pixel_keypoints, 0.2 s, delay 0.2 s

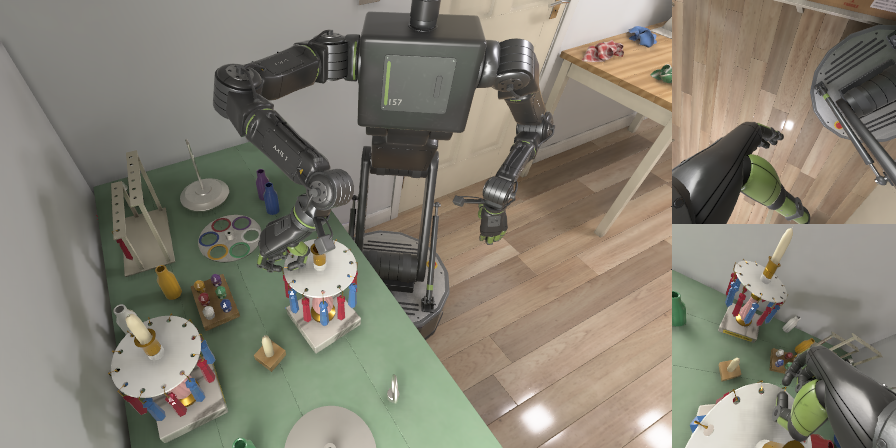R -104 94 820, 4 68 73, -99 10 -3, 4, tips 18 33 106, 18 58 108, 7 45 63, -10 43 56, -22 41 51. L 467 -10 1283, 18 -13 98, -12 -99 -11, 96, tips 15 12 123, 21 -106 124, 4 -106 125, -13 -107 122, -28 -104 102. Base. Camera 1630, -1 -69 -73

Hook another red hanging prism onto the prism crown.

R440511504452568503444570504t500503498i501495497m500499500r500500499l501499501 L651502500 B500500500
